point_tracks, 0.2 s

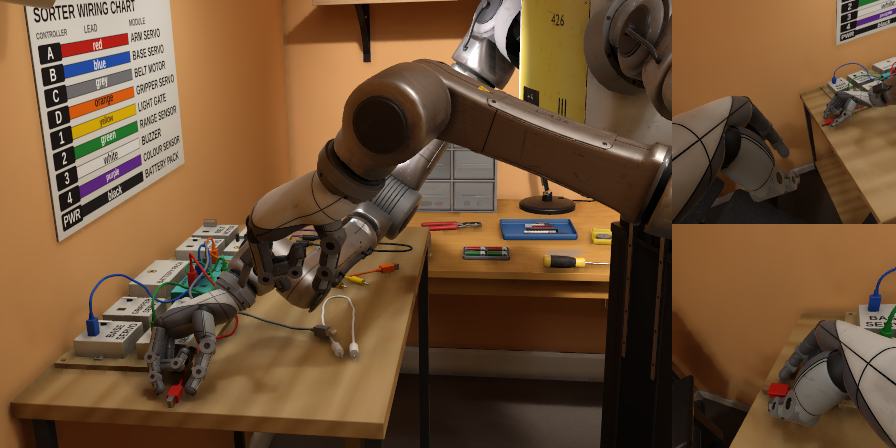R -220 219 1141, -5 88 -48, -99 1 11, 14, tips 15 29 134, 17 72 136, 7 47 80, -11 43 71. L -37 58 869, 8 80 59, 99 0 -14, 11, tips 15 -32 134, 17 -69 135, 7 -47 80, -11 -43 71. Base. Camera 545, -4 -96 -28
0: (185.8, 302.0, 1.198)
1: (186.5, 383.1, 1.139)
2: (162.1, 382.7, 1.143)
3: (0.015, 0.029, 0.134)
4: (0.017, 0.072, 0.136)
5: (0.007, 0.047, 0.080)
6: (-0.011, 0.043, 0.071)
10: (286.5, 183.5, 0.798)
11: (314.3, 279.0, 0.867)
12: (285.5, 278.6, 0.871)
13: (0.015, -0.032, 0.134)
14: (0.017, -0.069, 0.135)
15: (0.007, -0.047, 0.080)
16: (-0.011, -0.043, 0.071)
base: (0.000, 0.000, 0.000)

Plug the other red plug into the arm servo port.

0: (186.2, 304.7, 1.200)
1: (187.0, 385.8, 1.140)
2: (162.1, 385.4, 1.144)
3: (0.015, 0.029, 0.135)
4: (0.016, 0.073, 0.135)
5: (0.007, 0.047, 0.081)
6: (-0.011, 0.044, 0.071)
10: (286.5, 184.5, 0.797)
11: (314.3, 279.8, 0.867)
12: (285.7, 279.4, 0.871)
14: (0.016, -0.070, 0.135)
16: (-0.011, -0.044, 0.071)
